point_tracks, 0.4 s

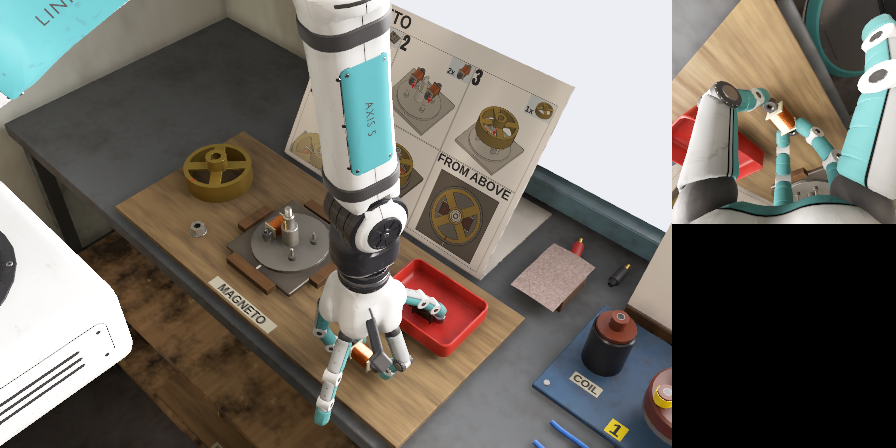R 33 163 936, 1 70 71, -71 -49 50, 40, tips 0 -41 147, 106 -34 134, 14 17 147, -13 16 147, -111 -36 130. Camera 817, -1 -70 -71
0: (362.2, 290.3, 0.850)
1: (377.8, 363.1, 0.921)
2: (344.0, 336.4, 0.951)
3: (0.000, -0.041, 0.147)
4: (0.106, -0.034, 0.134)
5: (0.014, 0.017, 0.147)
6: (-0.013, 0.016, 0.147)
7: (-0.111, -0.036, 0.130)

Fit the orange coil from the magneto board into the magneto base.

0: (362.5, 284.0, 0.842)
1: (373.8, 354.5, 0.917)
2: (348.2, 334.5, 0.939)
3: (0.000, -0.037, 0.146)
4: (0.106, -0.035, 0.134)
5: (0.008, 0.012, 0.144)
6: (-0.007, 0.013, 0.144)
7: (-0.112, -0.036, 0.129)
